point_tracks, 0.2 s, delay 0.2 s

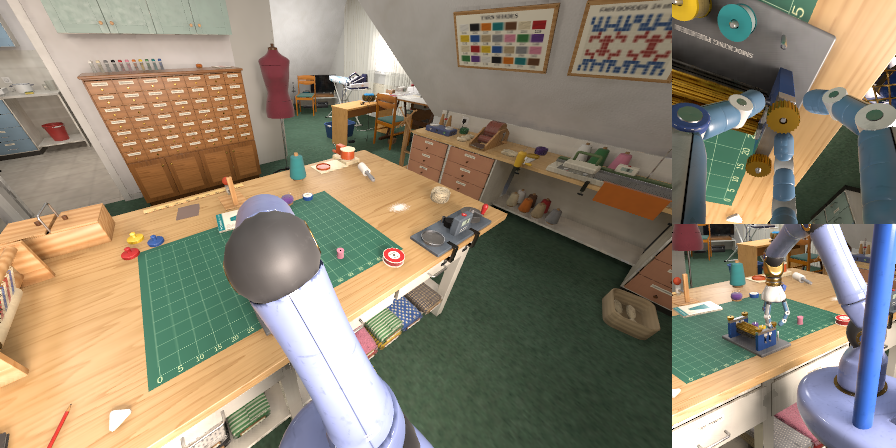R -145 191 720, 0 81 59, 45 53 -72, 36, tips 0 -26 147, 23 13 147, -23 13 146. Camera 690, 0 -80 -60
0: (280.0, 258.7, 0.649)
1: (282.4, 281.5, 0.740)
2: (288.2, 295.5, 0.700)
3: (0.000, -0.026, 0.147)
4: (0.023, 0.013, 0.147)
5: (-0.023, 0.013, 0.146)

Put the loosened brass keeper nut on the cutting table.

0: (280.0, 258.7, 0.649)
1: (283.1, 283.1, 0.735)
2: (287.5, 293.6, 0.705)
3: (0.000, -0.017, 0.147)
4: (0.016, 0.009, 0.146)
5: (-0.017, 0.010, 0.146)
